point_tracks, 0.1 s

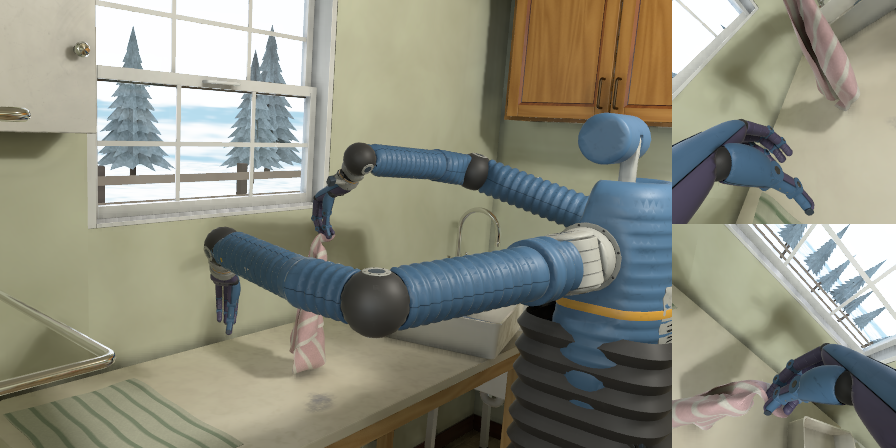R -28 24 1786, -5 99 16, -69 -15 71, 0, tips 15 30 144, 23 45 142, 6 42 143, -11 42 138. L -258 241 1565, -5 99 16, 13 17 -98, 60, tips 15 -4 143, 23 -79 142, 6 -79 142, -11 -80 137. Camera 703, 5 -99 -16
0: (327.0, 188.6, 1.766)
1: (327.2, 232.4, 1.779)
2: (322.4, 231.2, 1.793)
3: (0.015, 0.030, 0.144)
4: (0.023, 0.045, 0.142)
5: (0.006, 0.042, 0.143)
6: (-0.011, 0.042, 0.138)
10: (229.9, 274.4, 1.545)
11: (228.0, 328.0, 1.526)
12: (229.0, 317.4, 1.604)
13: (0.015, -0.004, 0.143)
14: (0.023, -0.079, 0.142)
15: (0.006, -0.079, 0.142)
16: (-0.011, -0.080, 0.137)

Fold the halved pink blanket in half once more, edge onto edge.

0: (329.3, 174.6, 1.779)
1: (329.8, 218.1, 1.792)
2: (324.7, 217.1, 1.806)
3: (0.015, 0.045, 0.143)
4: (0.021, 0.038, 0.138)
5: (0.006, 0.038, 0.140)
10: (229.9, 274.6, 1.545)
11: (227.9, 328.2, 1.526)
12: (229.0, 317.6, 1.604)
